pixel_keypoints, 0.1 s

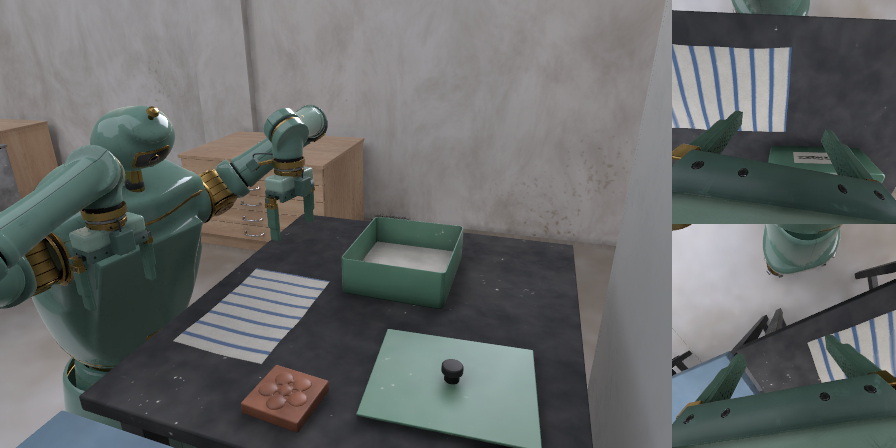R -378 111 869, 3 92 38, 54 -34 77, 110. L -95 3 1089, 3 92 38, 54 -34 77, 110. Base. Camera 546, -3 -92 -38

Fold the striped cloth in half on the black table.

R272498500252617500317569500 L453422500 B500500530
